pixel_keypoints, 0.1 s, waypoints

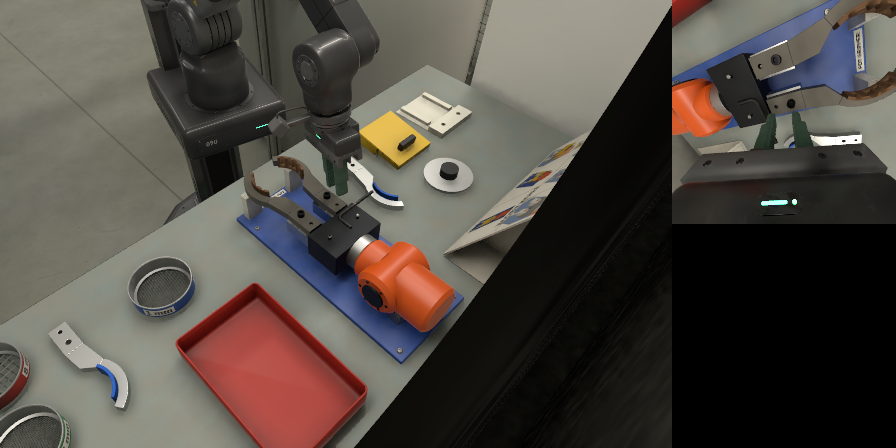R 1 -71 859, 8 74 67, -51 -54 67, 22. Base. Camera 723, 2 -65 -76

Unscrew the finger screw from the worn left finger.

R492357484497449500487427496
